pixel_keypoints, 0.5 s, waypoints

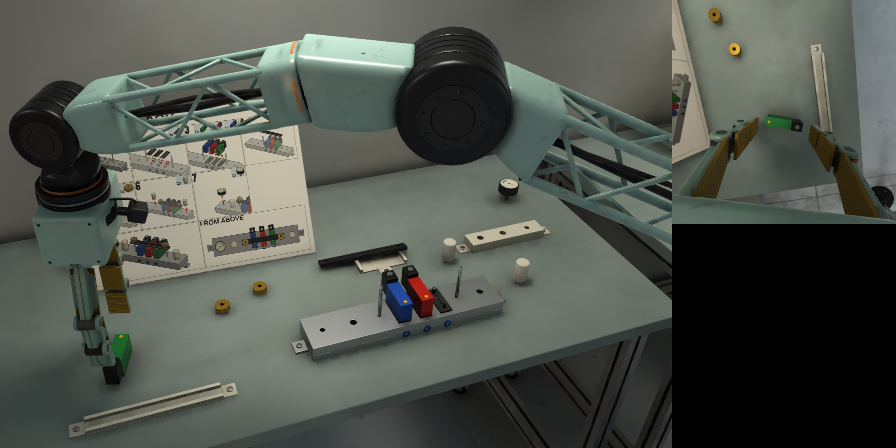R -339 154 1038, 0 81 58, 4 58 -81, 100. Camera 823, 1 -81 -58

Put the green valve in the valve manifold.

R266598531288646527271730529
